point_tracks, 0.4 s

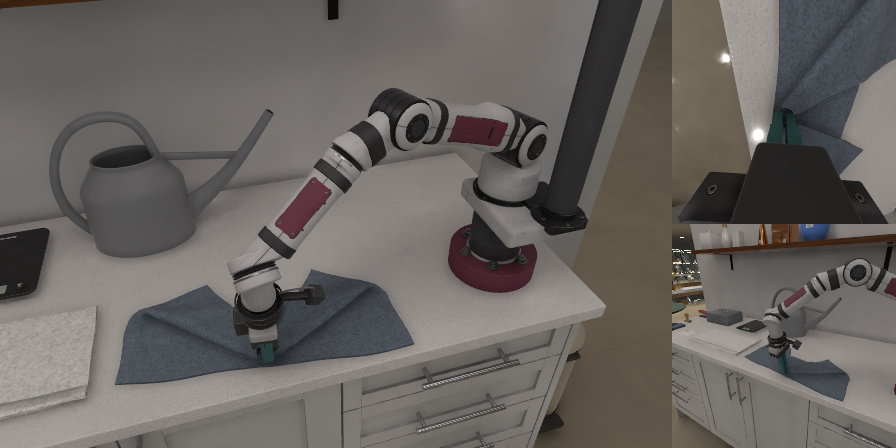R -114 213 875, -3 63 78, -16 -77 61, 4. Camera 1628, -1 -80 -60
0: (260.9, 315.7, 0.781)
1: (267.3, 357.5, 0.868)
2: (266.1, 344.2, 0.882)

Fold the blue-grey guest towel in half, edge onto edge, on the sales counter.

0: (260.9, 315.8, 0.782)
1: (267.9, 364.3, 0.861)
2: (265.5, 337.7, 0.890)
